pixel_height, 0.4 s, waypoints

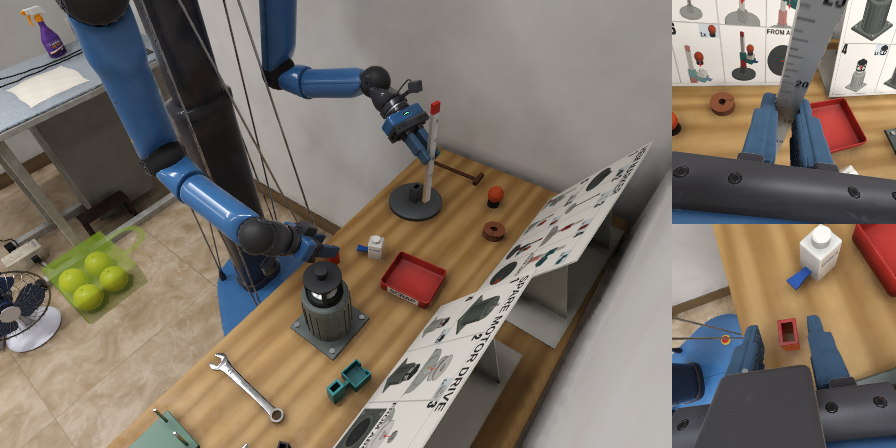R -83 777 668, 55 70 45, 64 -1 -77, 43. L 169 618 788, 51 47 -72, -82 1 -58, 17. Base. Camera 855, -6 72 69, 100 8 0

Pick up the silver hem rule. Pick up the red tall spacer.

R327248065502501499500 L428154238500500500483 B500500500
